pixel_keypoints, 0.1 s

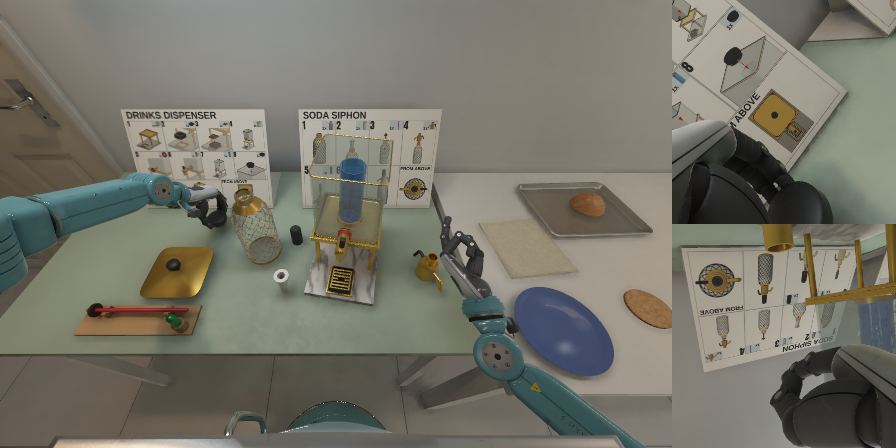R 278 8 490, 43 -90 4, -71 -31 63, 0, tips 33 78 94, 29 110 121, 5 40 64. L -355 -23 744, 0 64 77, -26 74 -62, 48, tips 16 -13 124, 21 -77 126, 3 -76 126. Base. Head 0 50. Camera 1371, 0 -64 -77

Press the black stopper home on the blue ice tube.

R615587500t500500500i500500500m500500500 L361433478373491486383471475t501480497i499513498m500508498 B500500500
